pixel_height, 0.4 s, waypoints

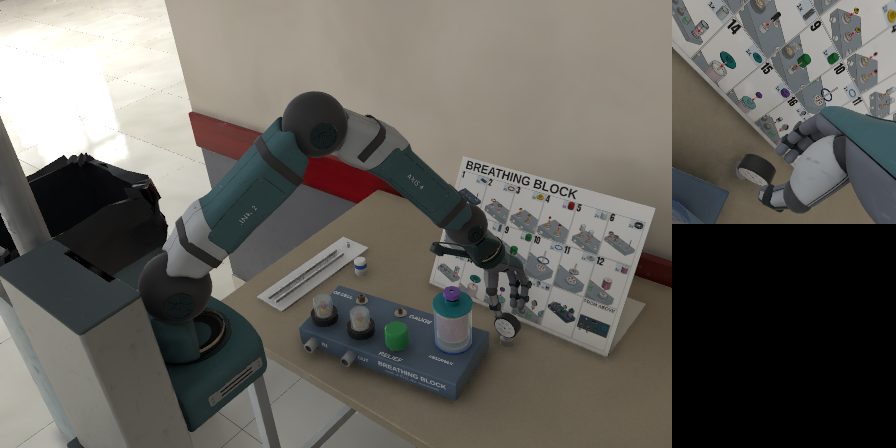R 234 903 1034, 4 96 -29, 74 17 65, 41, tips 15 19 124, 21 74 125, 4 75 125. Base. Camera 996, -6 54 84, 99 12 0

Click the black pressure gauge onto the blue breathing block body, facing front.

R506309084500500500493t500503500i500500499m500500499 B500500500
